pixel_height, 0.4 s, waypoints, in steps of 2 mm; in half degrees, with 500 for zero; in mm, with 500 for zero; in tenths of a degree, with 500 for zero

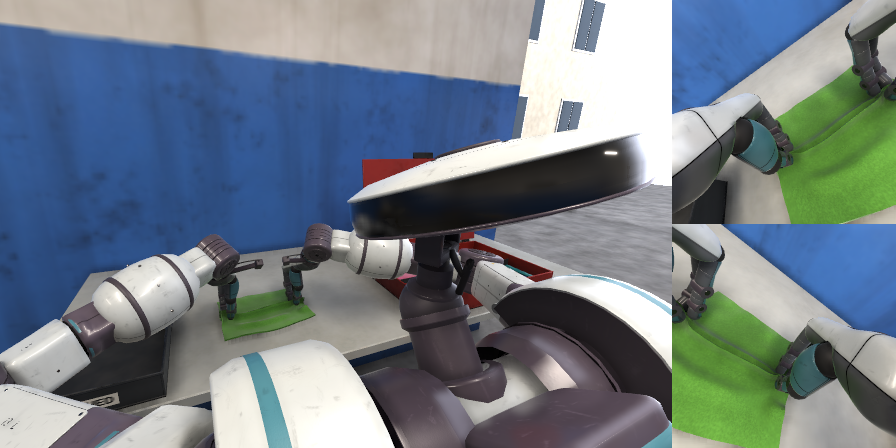R -124 517 925, -3 100 0, -52 -2 85, 3, tips 21 42 154, 29 65 155, 5 65 154. L -301 515 836, 2 100 2, 38 1 -92, 0, tips 22 -43 154, 31 -63 155, 6 -63 154. Base. Camera 1361, 1 28 96, 100 -2 0

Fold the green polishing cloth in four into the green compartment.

R293291432500500500497t502518494i500490496m500496498 L229304432500500500500t501479493i499512495m500504498 B500500500
